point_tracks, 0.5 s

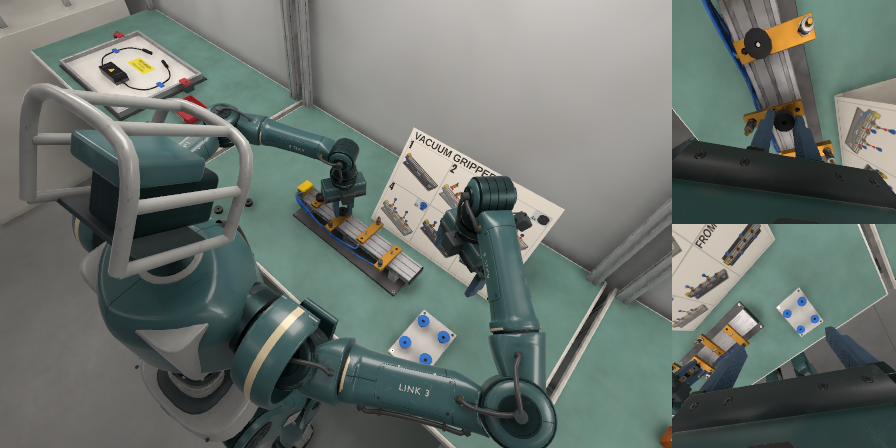R 237 82 750, 0 60 80, 33 75 -57, 110. L 20 -37 1054, 0 61 80, 96 -22 17, 27. Base. Camera 923, 0 -60 -80
0: (471.9, 228.8, 0.654)
1: (438.5, 239.0, 0.787)
2: (471.9, 292.4, 0.713)
10: (342.6, 180.0, 0.958)
11: (350.0, 208.1, 1.058)
12: (334.0, 211.7, 1.050)
base: (0.000, 0.000, 0.000)

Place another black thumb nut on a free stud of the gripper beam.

0: (472.0, 228.8, 0.655)
1: (438.5, 239.0, 0.787)
2: (471.9, 292.4, 0.713)
10: (342.5, 182.1, 0.965)
11: (345.4, 210.8, 1.062)
12: (338.4, 212.3, 1.059)
